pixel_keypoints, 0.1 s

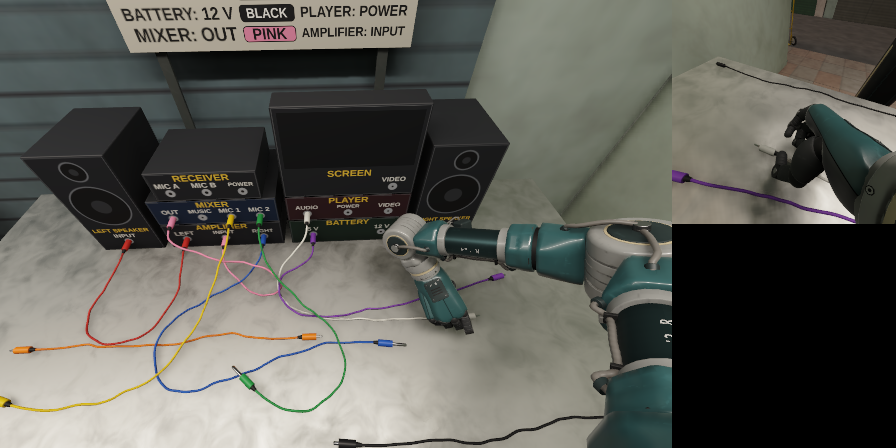R 269 191 650, 53 50 69, 17 73 -66, 13, tips 17 27 106, 17 66 108, 7 44 74, -10 40 66, -22 39 59. Base. Camera 651, 0 -67 -74

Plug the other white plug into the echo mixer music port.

R609602509620618510627643504i500500500m500500500r500500500l500500500 B500500500
